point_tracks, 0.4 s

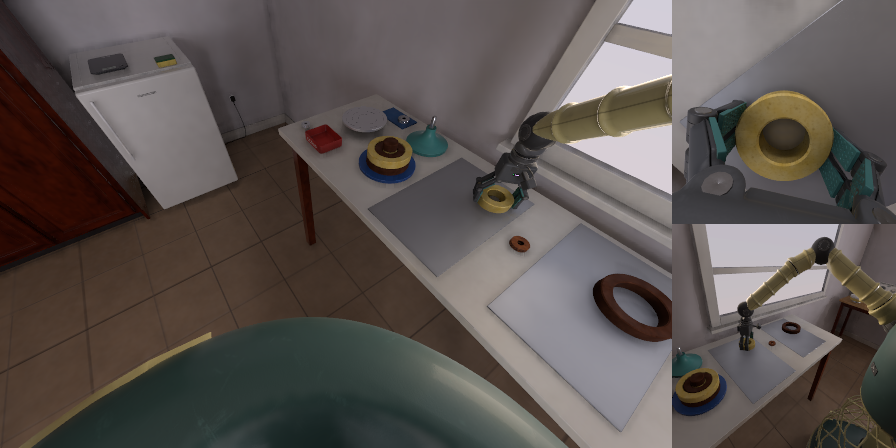R 489 -79 805, 0 62 79, -96 -21 17, 98. Camera 601, 0 -62 -79
0: (514.5, 166.7, 0.711)
1: (514.1, 201.1, 0.796)
2: (473.4, 193.7, 0.815)

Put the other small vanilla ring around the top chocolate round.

0: (516.2, 164.2, 0.704)
1: (513.9, 198.8, 0.790)
2: (476.3, 192.0, 0.808)
